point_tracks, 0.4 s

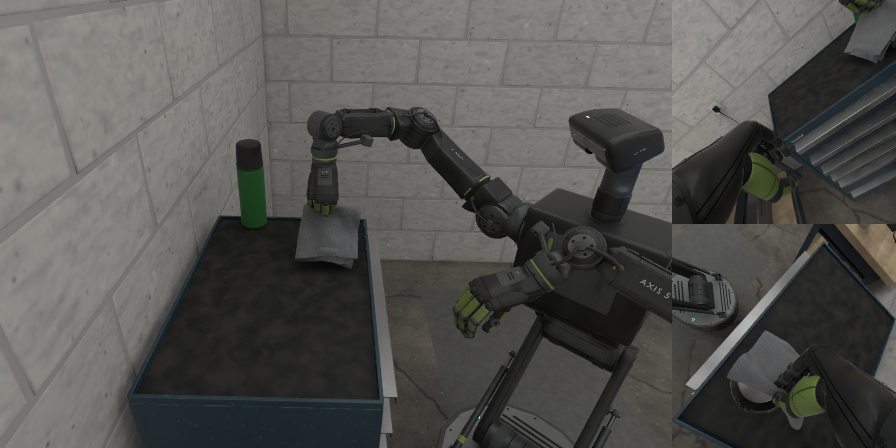R -16 -43 1157, -2 48 88, -1 88 -48, 3, tips 15 35 125, 21 53 126, 4 53 126, -12 47 122, -28 49 110. L 254 181 806, -19 85 49, 98 17 9, 28, tips 15 -25 125, 21 -68 126, 4 -68 125, -12 -69 122, -28 -71 109. Camera 673, 2 -87 -49
0: (329.1, 180.6, 1.051)
1: (328.9, 202.7, 1.162)
2: (328.8, 210.3, 1.151)
3: (0.015, 0.035, 0.125)
4: (0.021, 0.053, 0.126)
5: (0.004, 0.053, 0.126)
6: (-0.012, 0.047, 0.122)
7: (-0.028, 0.049, 0.110)
10: (499.5, 269.9, 0.747)
11: (487.4, 324.7, 0.808)
12: (462.3, 320.8, 0.803)
13: (0.015, -0.025, 0.125)
14: (0.021, -0.068, 0.126)
15: (0.004, -0.068, 0.125)
16: (-0.012, -0.069, 0.122)
17: (-0.028, -0.071, 0.109)

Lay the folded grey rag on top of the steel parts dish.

0: (328.4, 184.9, 1.079)
1: (328.6, 206.6, 1.189)
2: (328.5, 213.0, 1.180)
3: (0.017, 0.057, 0.117)
4: (0.020, 0.040, 0.122)
5: (0.004, 0.046, 0.123)
6: (-0.012, 0.046, 0.121)
7: (-0.027, 0.049, 0.110)
10: (499.6, 270.0, 0.747)
11: (487.5, 324.8, 0.808)
12: (462.4, 320.9, 0.803)
17: (-0.027, -0.070, 0.109)
